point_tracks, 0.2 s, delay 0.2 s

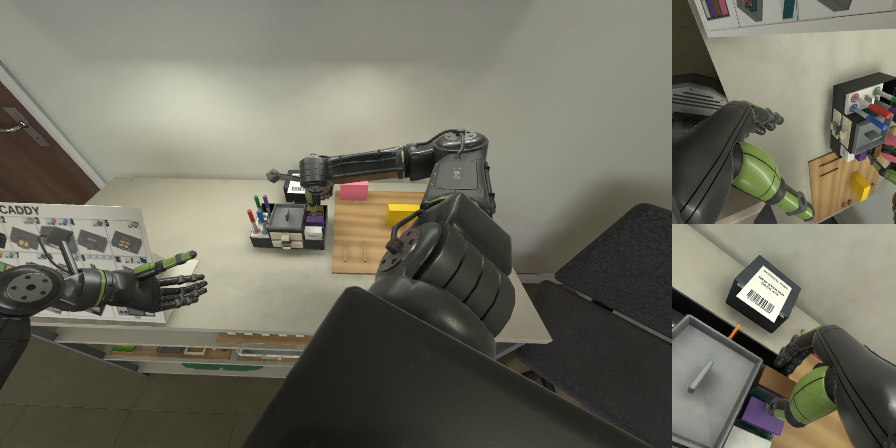R -66 -55 750, -4 69 72, 5 -72 69, 35, tips 15 21 124, 24 71 126, 6 71 126, -10 42 61, -22 39 57. L -299 96 507, 83 -25 49, 28 -59 -76, 96, tips 15 12 123, 21 -106 124, 4 -106 125, -13 -107 122, -28 -104 102. Base. Head -58 47. Camera 620, 0 -68 -73
0: (312.9, 173.6, 0.663)
1: (313.0, 211.7, 0.730)
2: (314.9, 199.8, 0.769)
3: (0.015, 0.021, 0.124)
4: (0.024, 0.071, 0.126)
5: (0.006, 0.071, 0.126)
6: (-0.010, 0.042, 0.061)
7: (-0.022, 0.039, 0.057)
10: (122.2, 289.7, 0.448)
11: (189.0, 254.7, 0.463)
12: (198.5, 279.2, 0.551)
13: (0.015, 0.012, 0.123)
14: (0.021, -0.106, 0.124)
15: (0.004, -0.106, 0.125)
16: (-0.013, -0.107, 0.122)
17: (-0.028, -0.104, 0.102)
base: (0.000, 0.000, 0.000)
head: (-1.012, 0.821)

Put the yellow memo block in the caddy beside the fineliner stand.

0: (311.7, 162.4, 0.636)
1: (311.9, 202.9, 0.704)
2: (313.9, 191.3, 0.742)
3: (0.015, 0.022, 0.124)
4: (0.024, 0.072, 0.126)
5: (0.006, 0.071, 0.125)
6: (-0.011, 0.042, 0.063)
7: (-0.022, 0.039, 0.059)
